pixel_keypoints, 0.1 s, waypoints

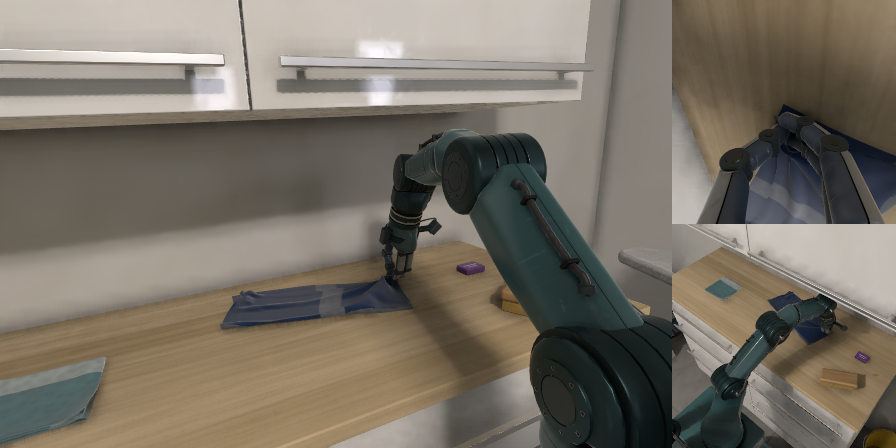R 115 101 781, -10 84 54, 43 53 -74, 0, tips 0 -2 123, 10 3 124, -10 7 124. Camera 317, -5 -97 -24

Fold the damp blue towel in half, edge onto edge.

R566499500549560513561582487t500479499i500519499m500513498
